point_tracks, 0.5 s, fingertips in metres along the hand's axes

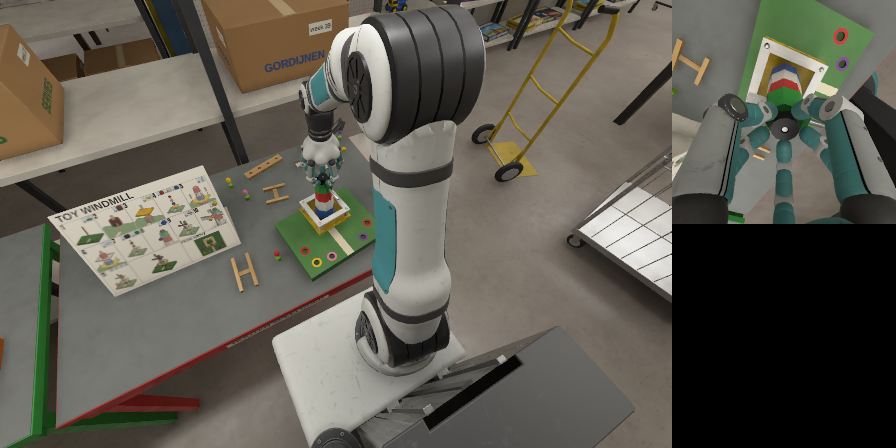R -40 -143 827, 0 55 83, 5 83 -55, 35, tips 0 -25 147, 25 -8 146, 15 21 146, -15 21 147, -23 -7 146. Base. Camera 888, 0 -55 -83
0: (319.9, 142.9, 0.727)
1: (321.4, 168.2, 0.842)
2: (321.9, 181.8, 0.812)
3 thumb: (0.000, -0.025, 0.147)
4 index: (0.025, -0.008, 0.146)
5 middle: (0.015, 0.021, 0.146)
6 ring: (-0.015, 0.021, 0.147)
7 little: (-0.023, -0.007, 0.146)
base: (0.000, 0.000, 0.000)

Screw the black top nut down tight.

0: (319.8, 142.9, 0.726)
1: (321.8, 171.1, 0.835)
2: (321.4, 178.8, 0.818)
3 thumb: (0.000, -0.022, 0.147)
4 index: (0.021, -0.007, 0.146)
5 middle: (0.014, 0.018, 0.147)
6 ring: (-0.010, 0.013, 0.147)
7 little: (-0.021, -0.007, 0.147)
